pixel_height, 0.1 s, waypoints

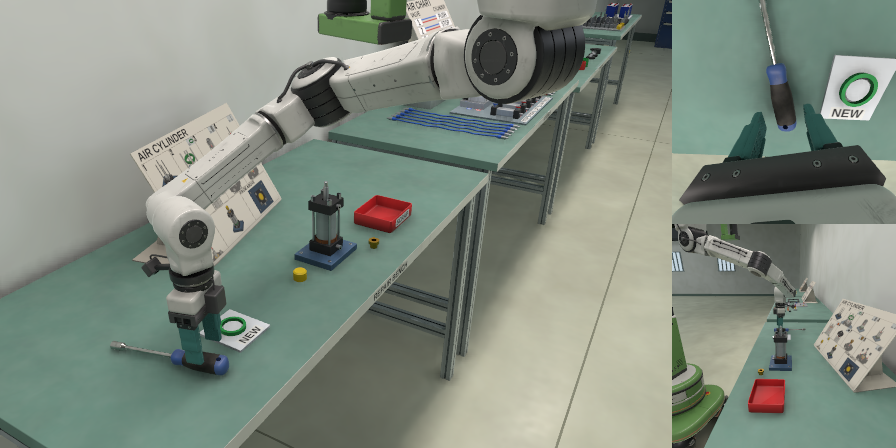R -220 631 794, 4 100 -2, 29 0 96, 54. Base. Camera 684, 0 45 89, 100 -1 0

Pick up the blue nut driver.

R205361016500501500500 B500500500
